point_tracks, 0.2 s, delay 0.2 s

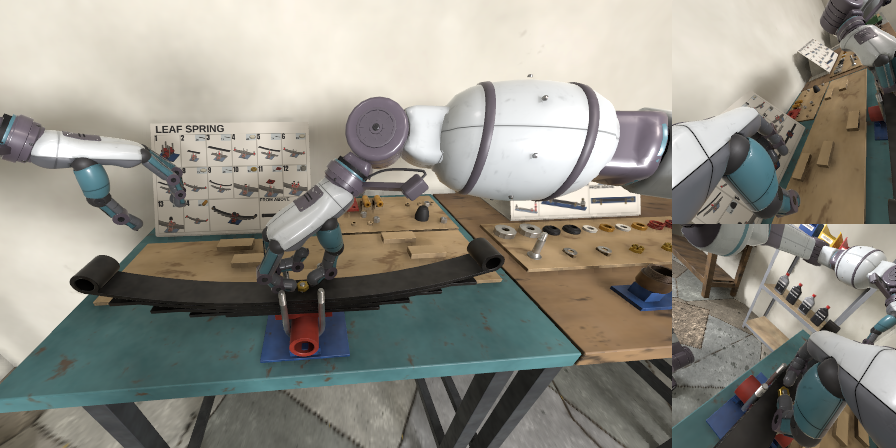R -55 97 410, -6 87 49, -92 14 -36, 6, tips 24 39 133, 26 77 135, 9 54 92. L -335 -29 480, 19 73 66, -69 57 -45, 57, tips 21 -19 153, 30 -97 155, 6 -96 155. Base. Head -4 31. Camera 392, 0 -86 -52
0: (300.1, 217.5, 0.351)
1: (308.1, 282.5, 0.415)
2: (292.3, 286.1, 0.405)
3: (0.024, 0.039, 0.133)
4: (0.026, 0.077, 0.135)
5: (0.009, 0.054, 0.092)
10: (104.5, 147.6, 0.401)
11: (132.8, 219.2, 0.462)
12: (174.3, 196.4, 0.497)
13: (0.021, -0.019, 0.153)
14: (0.030, -0.097, 0.155)
15: (0.006, -0.096, 0.155)
base: (0.000, 0.000, 0.000)
head: (-0.070, 0.542)

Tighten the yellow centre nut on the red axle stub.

0: (299.9, 217.5, 0.352)
1: (306.4, 282.9, 0.414)
2: (293.8, 285.7, 0.407)
3: (0.024, 0.045, 0.130)
4: (0.027, 0.070, 0.133)
5: (0.009, 0.054, 0.090)
10: (104.4, 147.7, 0.401)
11: (132.8, 219.2, 0.463)
12: (174.2, 196.5, 0.497)
